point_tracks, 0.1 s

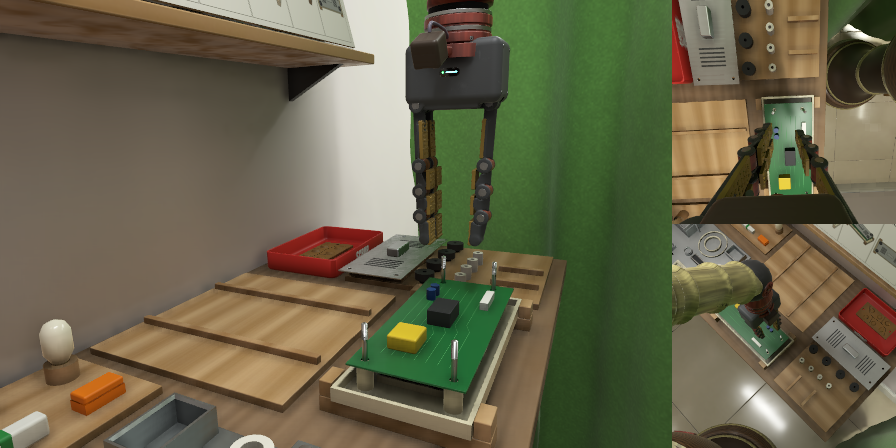R 123 -1 502, 3 98 22, 88 7 -46, 34. Camera 1056, -3 -97 -22
0: (455.0, 104.4, 0.476)
1: (427.2, 220.1, 0.515)
2: (478.8, 224.0, 0.489)

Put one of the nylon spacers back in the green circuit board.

0: (458.6, 106.0, 0.527)
1: (433.3, 211.1, 0.567)
2: (480.2, 214.1, 0.541)
